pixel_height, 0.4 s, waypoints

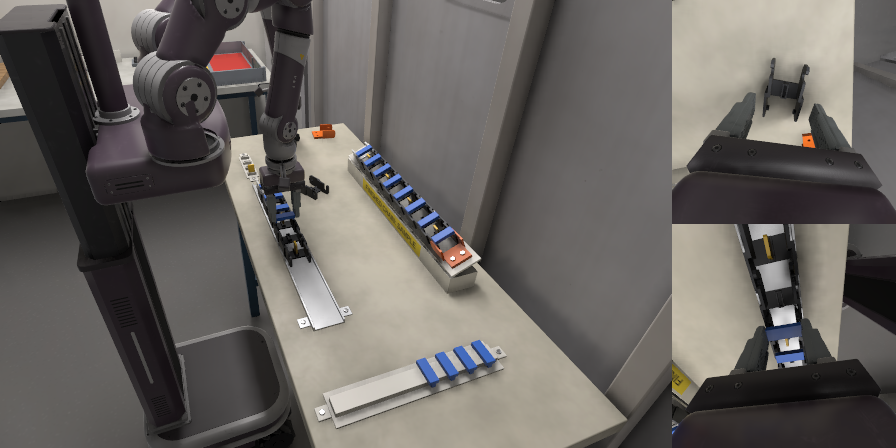R -114 596 858, 0 100 0, -94 0 -35, 47. L -151 606 1364, 0 100 0, 13 0 99, 76. Base. Camera 658, 1 59 81, 100 -2 0

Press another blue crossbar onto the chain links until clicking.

R284212062500500500490 L287129053
